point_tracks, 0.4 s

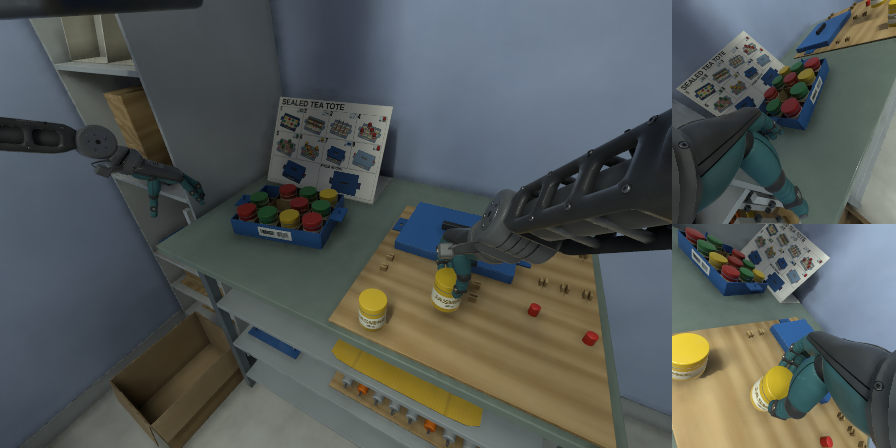R 212 99 562, 5 81 59, 0 -59 81, 47, tips 15 15 124, 24 77 125, 7 77 125, -10 41 58. L -417 -47 807, 5 81 59, -86 33 -38, 96, tips 15 12 123, 21 -106 124, 4 -106 125, -13 -107 122. Base. Camera 532, -5 -81 -59
0: (463.4, 224.5, 0.491)
1: (456.5, 291.2, 0.534)
2: (445.1, 264.3, 0.589)
3: (0.015, 0.015, 0.124)
4: (0.024, 0.077, 0.125)
5: (0.007, 0.077, 0.125)
6: (-0.010, 0.041, 0.058)
10: (159.7, 163.4, 0.736)
11: (153.1, 212.2, 0.785)
12: (199.8, 198.8, 0.829)
13: (0.015, 0.012, 0.123)
14: (0.021, -0.106, 0.124)
15: (0.004, -0.106, 0.125)
16: (-0.013, -0.107, 0.122)
base: (0.000, 0.000, 0.000)

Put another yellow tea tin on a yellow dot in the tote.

0: (446.2, 192.2, 0.488)
1: (439.6, 258.9, 0.537)
2: (431.1, 240.0, 0.580)
3: (0.016, 0.030, 0.122)
4: (0.024, 0.070, 0.124)
5: (0.006, 0.069, 0.124)
6: (-0.010, 0.042, 0.056)
10: (159.3, 163.5, 0.736)
11: (152.7, 212.4, 0.784)
12: (199.4, 198.9, 0.829)
